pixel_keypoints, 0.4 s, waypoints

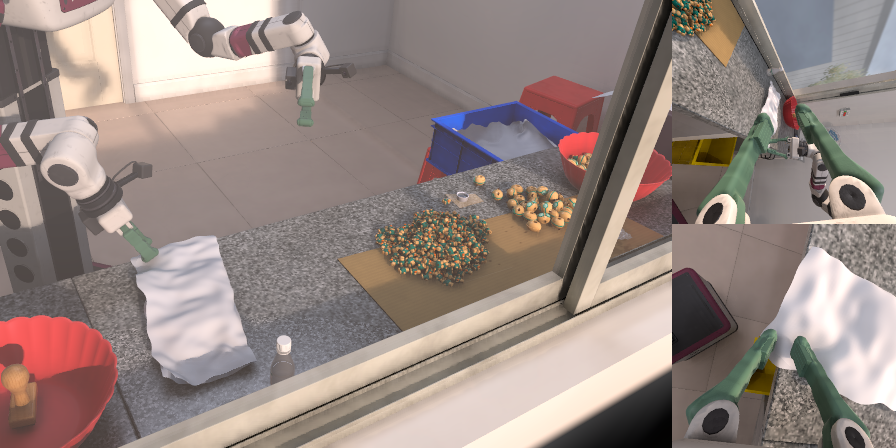R -333 40 1087, 33 64 69, 53 48 -70, 20. L -57 -215 1181, -1 72 -70, 7 -69 -72, 30. Camera 1433, 8 -83 -56

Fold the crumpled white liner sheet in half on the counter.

R273475480306521492313541500 L472277500
